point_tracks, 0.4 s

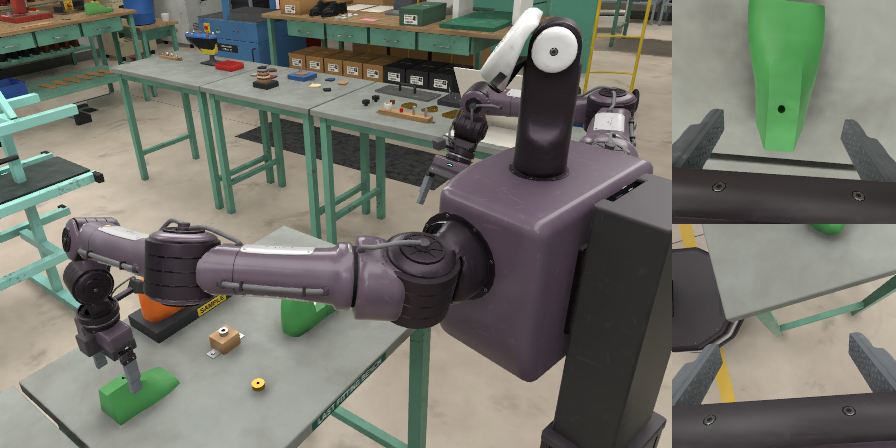R 258 -42 1422, -34 93 15, -64 -34 69, 110. L -406 276 1056, 5 87 48, 79 26 -55, 102. Base. Camera 820, -5 -87 -48
0: (456.3, 160.9, 1.404)
1: (458.8, 214.9, 1.377)
2: (419.1, 198.0, 1.467)
10: (100.6, 320.8, 0.998)
11: (136.0, 385.8, 1.022)
12: (98.2, 358.9, 1.089)
base: (0.000, 0.000, 0.000)

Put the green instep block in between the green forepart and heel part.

0: (456.2, 160.9, 1.404)
1: (458.7, 214.9, 1.377)
2: (419.0, 198.1, 1.467)
10: (104.6, 332.8, 1.010)
11: (137.2, 395.0, 1.039)
12: (104.0, 370.9, 1.098)
